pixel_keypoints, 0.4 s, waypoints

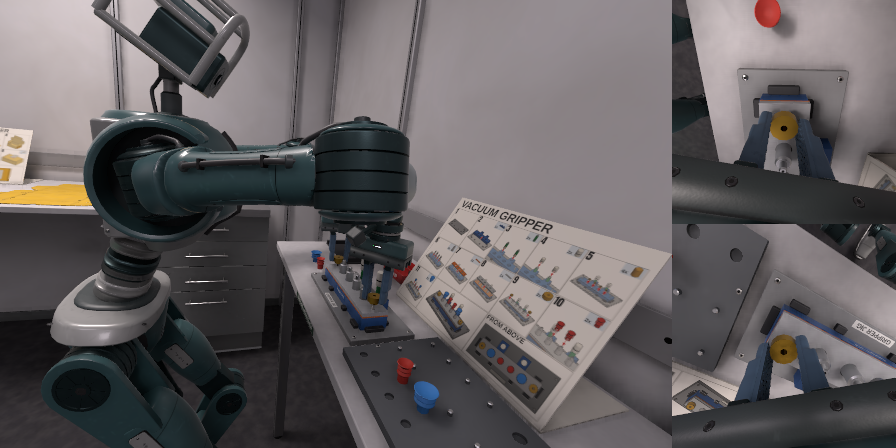R 78 141 633, -11 97 23, -85 -21 48, 26. L 7 87 844, -11 96 24, 99 8 12, 27. Base. Camera 345, 10 -97 -24

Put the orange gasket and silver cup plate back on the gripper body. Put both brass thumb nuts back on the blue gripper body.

R545524503545614506528605500 L507485501508550501495549502 B500500500
